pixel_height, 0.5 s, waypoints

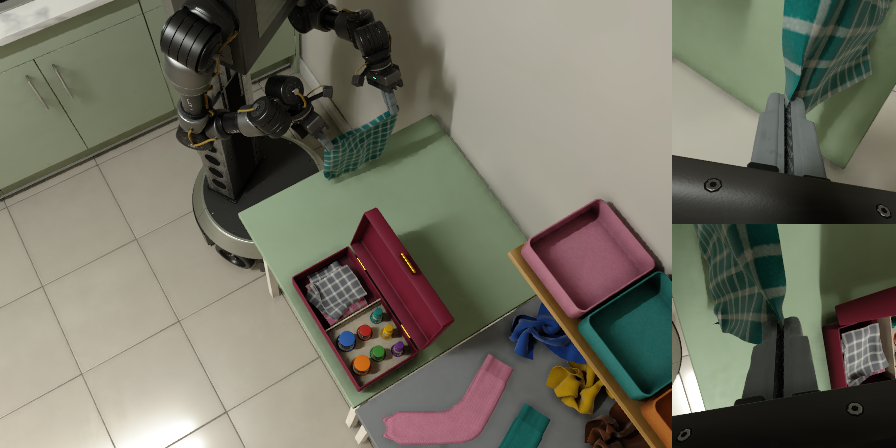R 31 1507 891, 53 81 -26, 46 -53 -71, 3. L 206 1507 1009, 33 82 -47, -45 57 69, 3. Base. Camera 1753, 3 91 40, 100 -3 0

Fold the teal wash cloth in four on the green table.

R330153220499505503503 L395119221504504505499 B500500500
